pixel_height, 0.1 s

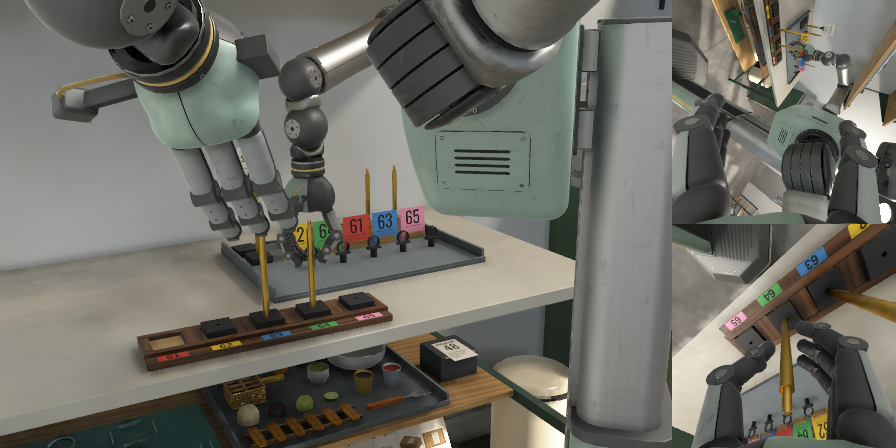R -56 391 1209, 0 100 0, -99 0 13, 25, tips 0 -19 145, 23 22 147, 0 23 147, -23 22 147. L -72 77 556, 17 47 87, -9 -87 49, 126, tips 0 76 145, 23 -74 147, 0 -74 147, -23 -74 147. Base. Camera 527, -1 27 96, 100 3 0

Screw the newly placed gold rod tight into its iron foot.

R311254135500446500501t500499500i500500500m500501499r500500500 L247132450500500500500i500500500m500500500r500500500 B500500500
